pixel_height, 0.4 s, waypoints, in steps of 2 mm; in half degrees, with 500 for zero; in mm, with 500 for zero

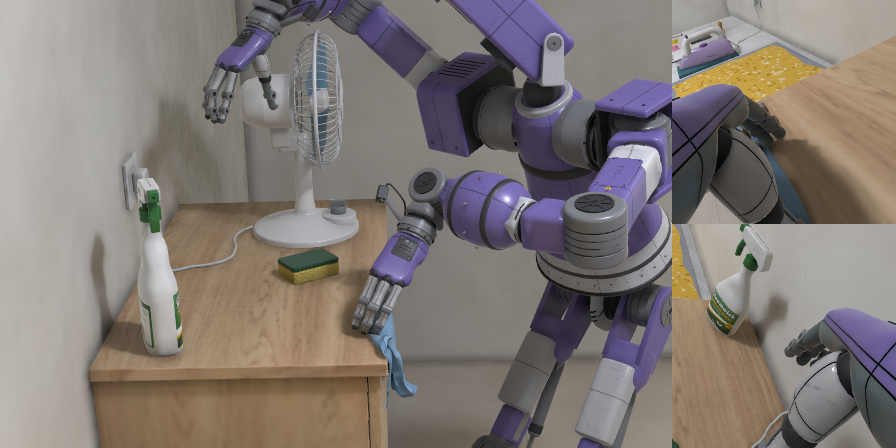R -173 441 1890, 0 100 0, -74 0 -68, 96, tips 15 -12 123, 21 106 124, 4 106 125, -13 107 122. L 23 725 1652, -38 92 4, 27 7 96, 89, tips 12 6 124, 21 -98 125, 4 -98 125, -13 -98 122. Camera 1693, -1 33 94, 100 4 0

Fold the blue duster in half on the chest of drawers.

R245109626 L336313483499500500498t500498501i500499500m500500500r501499500
